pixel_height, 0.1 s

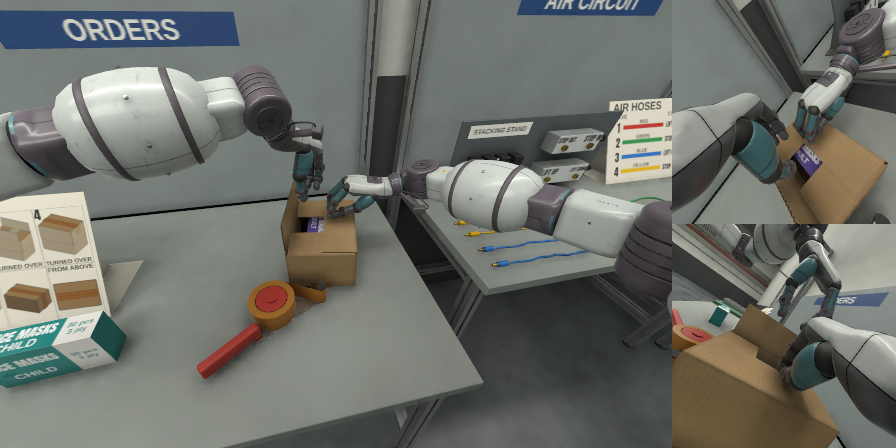R -1 429 595, -62 78 2, -78 -62 1, 0, tips 20 60 150, 28 69 155, 6 63 153. L -67 329 566, -1 100 0, -32 -1 -95, 39, tips 21 -28 153, 30 -88 154, 6 -88 154. Base. Head 0 38. Camera 570, 0 61 79, 100 0 0

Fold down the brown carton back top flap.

R335215133500500499500t505520490i501481492m501492496 L306187243500515500501t500500500i500500500m500500500 B500500500 E501500
